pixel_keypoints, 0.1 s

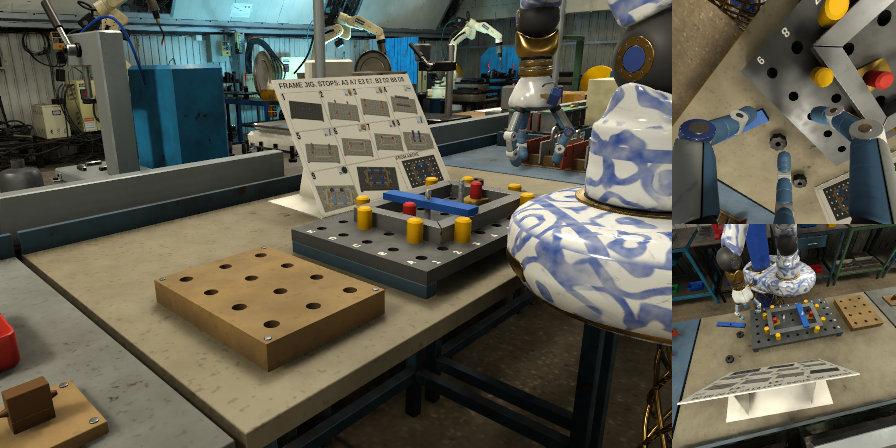R 378 -131 1021, 6 96 27, -88 -8 47, 69, tips 0 -43 147, 37 21 146, -37 21 146. Base. Camera 298, -2 -96 -29

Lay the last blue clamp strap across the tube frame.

R710301521731397513682393527t500500500i500500500m499501499 B500500500
